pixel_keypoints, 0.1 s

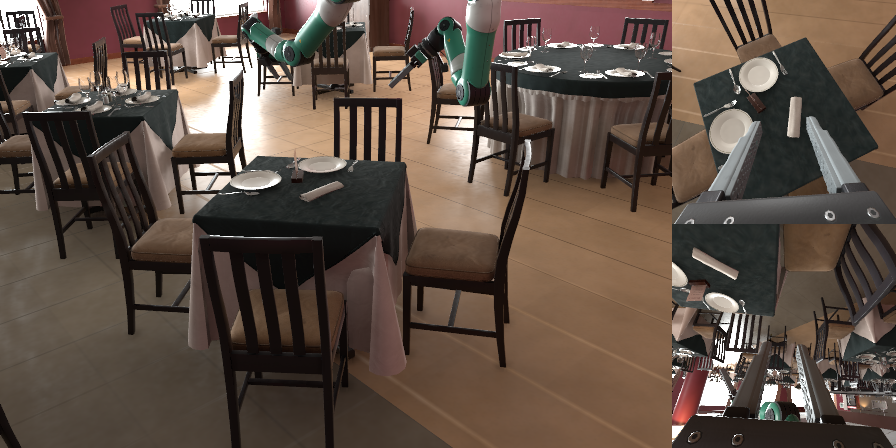R 189 -464 2068, -68 59 44, -20 42 -88, 31. L -200 -558 2378, 37 50 78, 83 20 -52, 55. Base. Camera 1757, -4 -91 -42

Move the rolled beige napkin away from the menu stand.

R583259504 L432253504
